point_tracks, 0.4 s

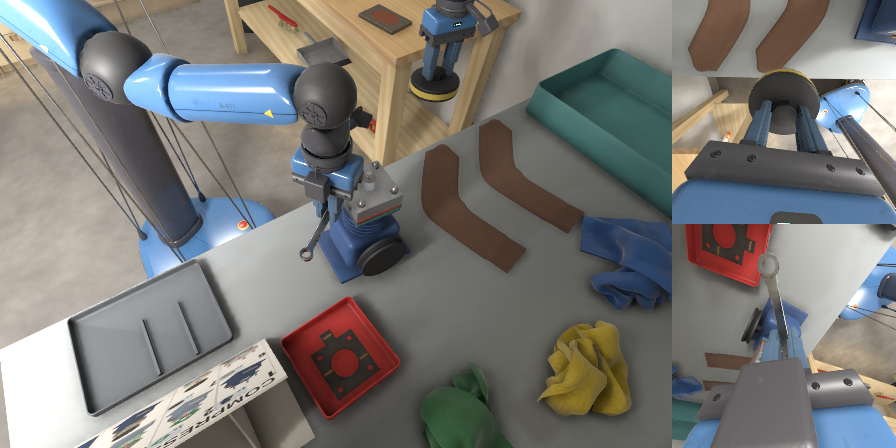R -12 -24 640, 0 57 82, -91 -33 24, 13. L 214 -324 810, 0 57 82, -93 31 -22, 36. Base. Camera 1589, 0 -57 -82
0: (326.4, 157.3, 0.542)
1: (337.1, 212.1, 0.636)
2: (318.9, 205.6, 0.644)
10: (451.0, 10.0, 0.712)
11: (425.1, 71.5, 0.804)
12: (448.4, 65.6, 0.816)
base: (0.000, 0.000, 0.000)

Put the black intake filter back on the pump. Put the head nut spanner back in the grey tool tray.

0: (303.8, 159.8, 0.539)
1: (314.7, 212.3, 0.636)
2: (303.0, 210.0, 0.639)
10: (451.0, 9.8, 0.712)
11: (432.7, 69.5, 0.808)
12: (441.0, 67.4, 0.813)
